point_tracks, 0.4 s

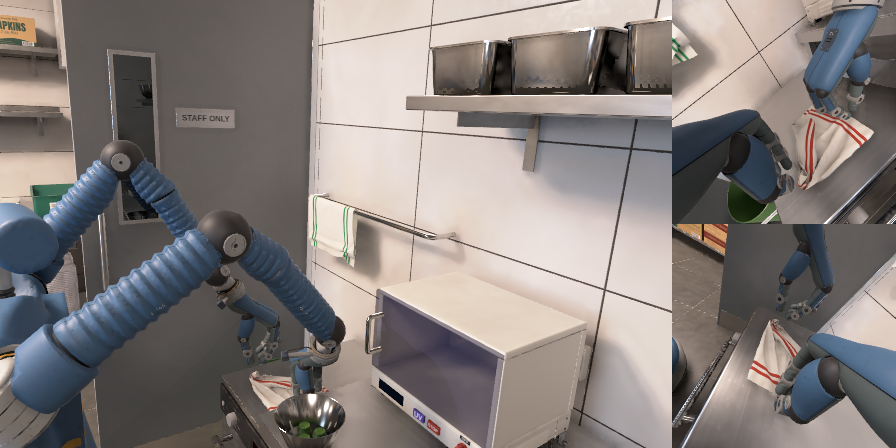R -91 527 1354, -1 99 14, -32 -14 94, 4, tips 27 60 198, 37 89 200, 7 90 199, -22 91 194. L -253 427 1508, -11 97 21, -92 -2 -39, 11, tips 27 -56 198, 37 -93 200, 7 -93 199, -22 -92 194. Camera 859, 4 -97 -23
0: (303.8, 365.9, 1.337)
1: (304.7, 407.2, 1.343)
2: (302.6, 403.2, 1.365)
3: (0.027, 0.060, 0.198)
4: (0.037, 0.089, 0.200)
5: (0.007, 0.090, 0.199)
6: (-0.022, 0.091, 0.194)
10: (259.5, 321.0, 1.482)
11: (251.7, 355.9, 1.501)
12: (261.2, 355.1, 1.514)
13: (0.027, -0.056, 0.198)
14: (0.037, -0.093, 0.200)
15: (0.007, -0.093, 0.199)
16: (-0.022, -0.092, 0.194)

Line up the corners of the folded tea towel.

0: (303.6, 366.9, 1.338)
1: (304.7, 408.4, 1.342)
2: (302.4, 404.0, 1.366)
3: (0.026, 0.060, 0.198)
4: (0.038, 0.094, 0.201)
10: (267.7, 319.7, 1.487)
11: (261.4, 353.3, 1.514)
12: (267.6, 353.8, 1.516)
13: (0.027, -0.059, 0.197)
14: (0.037, -0.088, 0.200)
15: (0.007, -0.091, 0.199)
16: (-0.022, -0.091, 0.194)
